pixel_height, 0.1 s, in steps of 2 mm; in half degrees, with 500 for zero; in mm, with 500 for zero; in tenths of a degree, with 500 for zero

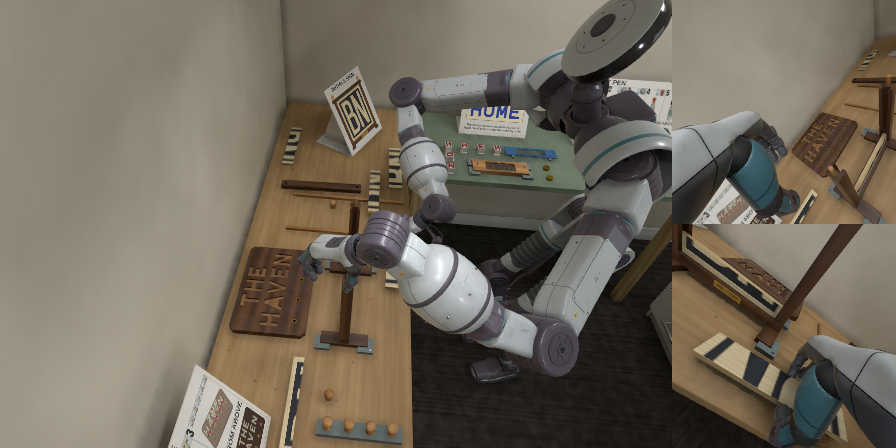R 231 1230 1042, 1 100 5, -99 0 11, 26, tips 24 26 134, 25 90 135, 9 55 81. L 11 851 646, 0 100 1, 86 1 -51, 60, tips 21 -18 153, 29 -98 155, 6 -98 154. Base. Camera 1994, 2 72 69, 100 -2 0

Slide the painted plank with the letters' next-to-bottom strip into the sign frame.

R394248394500500500485t502520493i503480493m500500499 L331277572500500500501t500501500i500500500m500501500
